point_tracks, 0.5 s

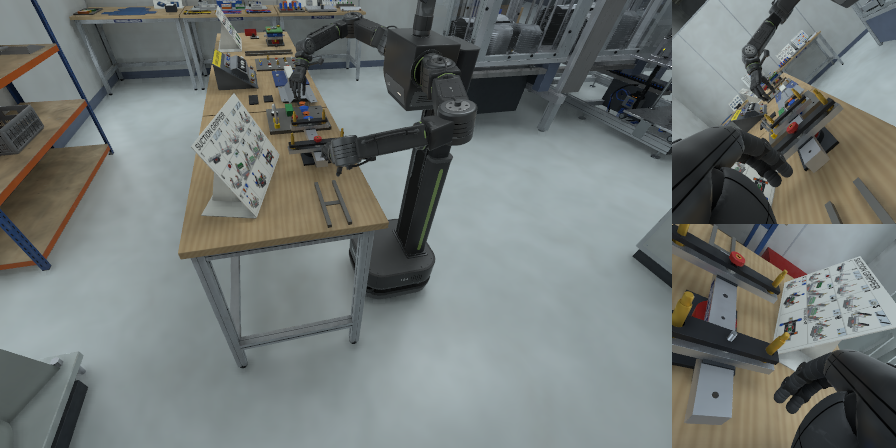R -162 -591 1441, -3 75 66, -35 62 -71, 46, tips 13 10 105, 20 69 105, 5 69 105, -8 34 55, -18 33 50. L 0 -185 981, -10 47 88, 22 87 -44, 52, tips 13 -7 105, 20 -71 106, 6 -72 105, -9 -34 55, -18 -33 50. Base. Camera 1595, 2 -74 -67
0: (298.5, 66.1, 1.362)
1: (302.8, 92.0, 1.465)
2: (296.7, 96.7, 1.418)
3: (0.013, 0.010, 0.105)
4: (0.020, 0.069, 0.105)
5: (0.005, 0.069, 0.105)
6: (-0.008, 0.034, 0.055)
7: (-0.018, 0.033, 0.050)
10: (339.0, 136.5, 0.875)
11: (337.5, 173.0, 0.965)
12: (332.5, 154.9, 0.997)
13: (0.013, -0.007, 0.105)
14: (0.020, -0.071, 0.106)
15: (0.006, -0.072, 0.105)
16: (-0.009, -0.034, 0.055)
17: (-0.018, -0.033, 0.050)
base: (0.000, 0.000, 0.000)

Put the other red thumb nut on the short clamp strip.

0: (293.2, 71.2, 1.453)
1: (298.3, 95.2, 1.556)
2: (290.9, 99.6, 1.512)
6: (-0.008, 0.034, 0.054)
10: (339.0, 136.6, 0.875)
11: (337.5, 173.1, 0.965)
12: (332.4, 154.9, 0.997)
14: (0.020, -0.072, 0.106)
16: (-0.009, -0.034, 0.056)
17: (-0.017, -0.033, 0.050)
base: (0.000, 0.000, -0.001)
